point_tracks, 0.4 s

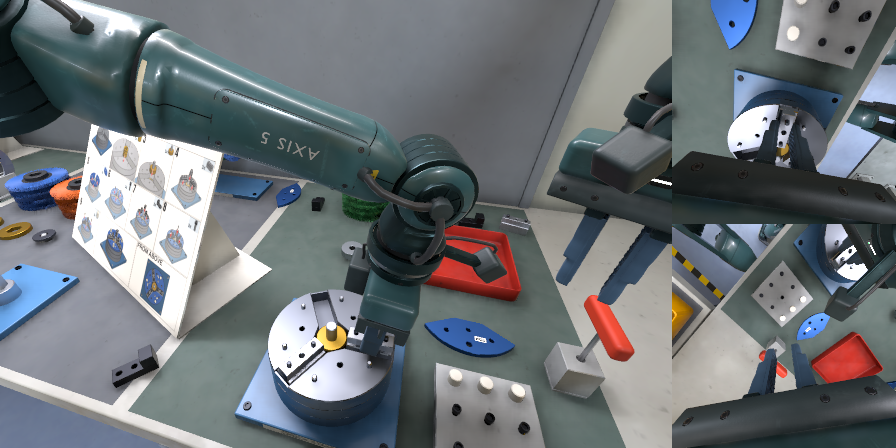R 229 49 277, 0 82 57, -70 -41 58, 22. L 43 133 366, -14 80 59, -27 54 -80, 16. Base. Head 0 34. Camera 406, 0 -82 -57
0: (672.2, 150.3, 0.208)
1: (617.6, 289.9, 0.265)
2: (562.5, 266.2, 0.289)
10: (397.5, 261.8, 0.295)
11: (368.6, 347.6, 0.351)
12: (373.9, 322.5, 0.380)
base: (0.000, 0.000, 0.000)
head: (0.000, 0.602)

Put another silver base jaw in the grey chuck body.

0: (673.2, 150.3, 0.208)
1: (618.2, 289.9, 0.265)
2: (563.0, 266.2, 0.289)
10: (396.9, 266.8, 0.298)
11: (369.7, 345.3, 0.360)
12: (372.7, 331.0, 0.377)
